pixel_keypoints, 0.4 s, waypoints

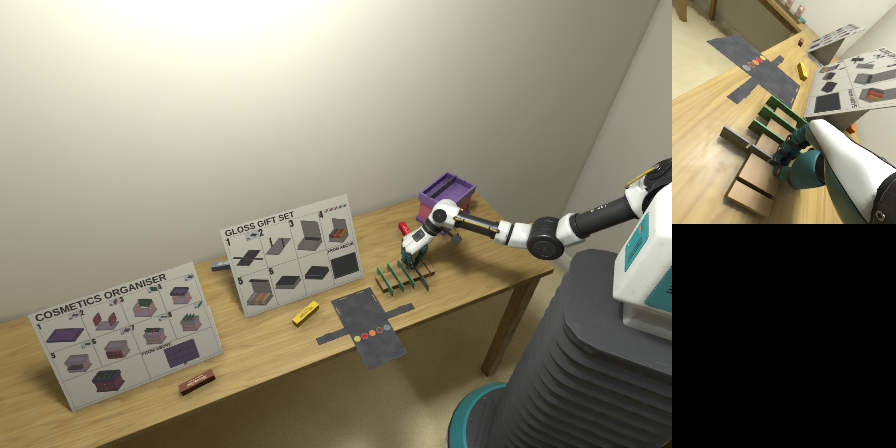R 267 137 1527, 2 72 69, -92 28 -26, 1, tips 15 38 125, 24 55 126, 7 53 126, -10 40 66, -21 39 60. Base. Camera 1981, -2 -72 -69

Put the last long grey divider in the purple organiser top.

R580518495577553494575555496t501517494i498493497m499491495r500500497l500500497 B500500500
